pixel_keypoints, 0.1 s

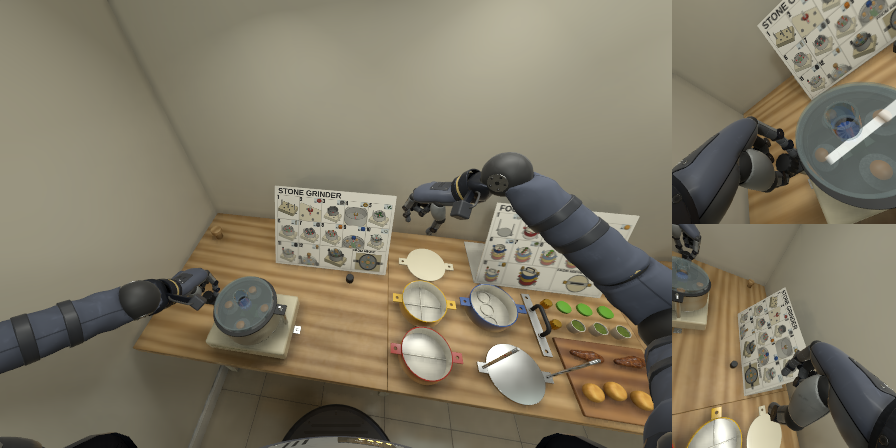R 200 -1 608, 0 66 75, -71 -53 47, 27, tips 14 18 124, 15 75 126, 6 44 74, -10 40 66, -22 39 60. L -353 200 695, 1 67 74, -11 74 -66, 4, tips 1 -32 125, 29 -57 125, 7 -44 70, -10 -42 62, -22 -40 56. Base. Head 0 49. Camera 833, 0 -66 -75

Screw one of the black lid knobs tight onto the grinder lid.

R595441502590507499572490504t499499500i500500500m500500500r500500500l500500499 L354571502371613498376597506t499503499i501494500m500500500r500500500l500500500 B500500500 E499500
